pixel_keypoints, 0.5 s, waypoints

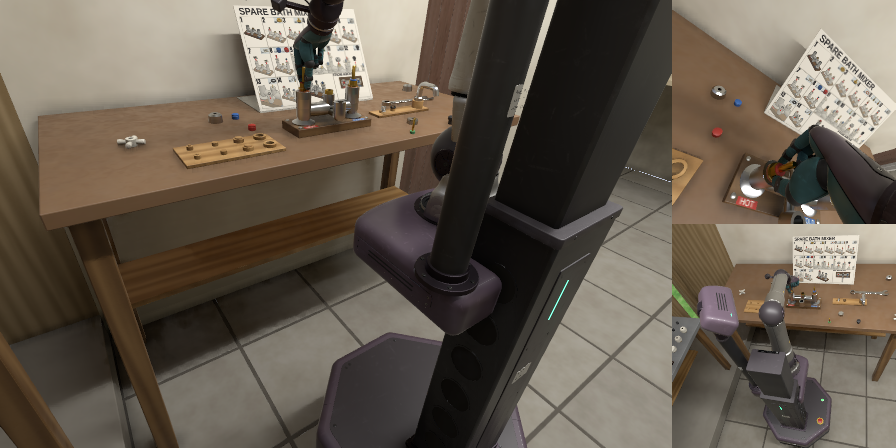R -76 -347 898, -5 84 53, -42 -50 76, 6, tips 15 32 124, 17 60 125, 7 45 70, -10 41 62, -22 41 56. Base. Camera 1151, 5 -84 -53

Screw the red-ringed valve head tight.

R468205500470289496465285503t493497500i506503500m500500500r500500500l500500500 B500500500
